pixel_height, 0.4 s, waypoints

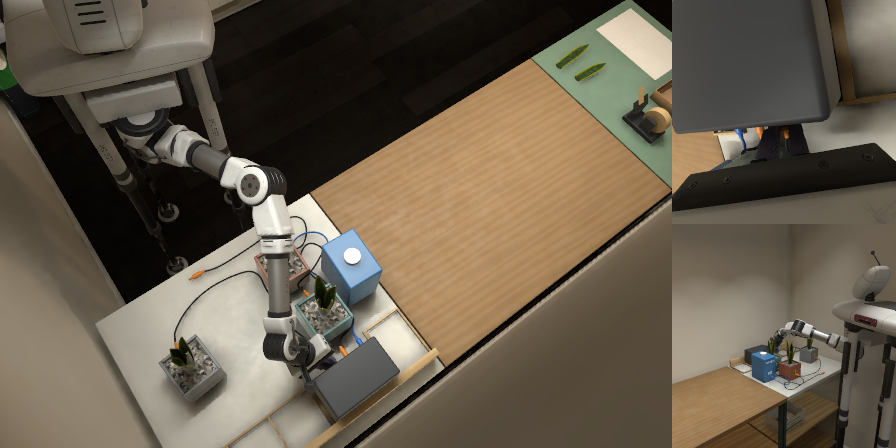R 35 1418 261, 51 86 -1, -73 43 -53, 13. Base. Camera 1465, 3 91 42, 100 -4 0

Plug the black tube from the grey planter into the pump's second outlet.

R328362048500500500511 B500500500
